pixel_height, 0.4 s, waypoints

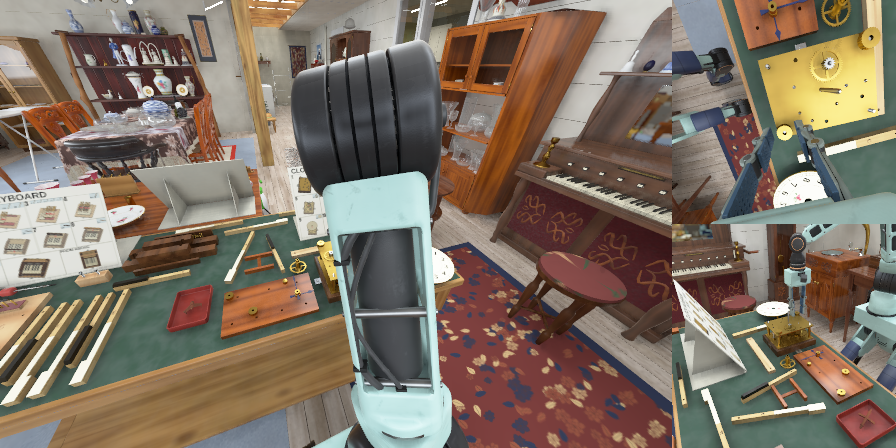R 91 482 481, 0 100 0, -34 0 94, 39. Base. Camera 603, 0 58 81, 100 0 0

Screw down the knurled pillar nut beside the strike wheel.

R366261121500443500500 B500500500
